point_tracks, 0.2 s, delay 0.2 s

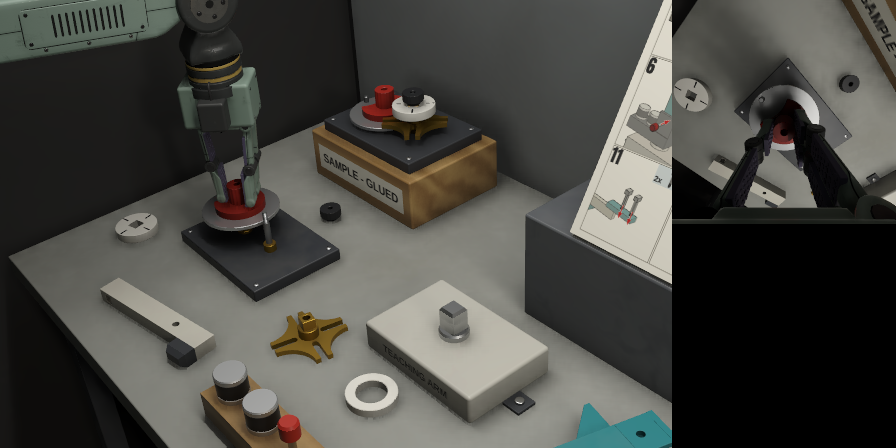R -123 -47 1166, 10 83 54, 99 -3 -14, 24. Base. Camera 664, -10 -83 -54
0: (219.1, 97.6, 1.101)
1: (218.1, 185.8, 1.169)
2: (252.9, 184.6, 1.163)
base: (0.000, 0.000, 0.000)

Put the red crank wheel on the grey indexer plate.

0: (220.1, 102.7, 1.105)
1: (222.7, 190.2, 1.172)
2: (250.0, 189.3, 1.167)
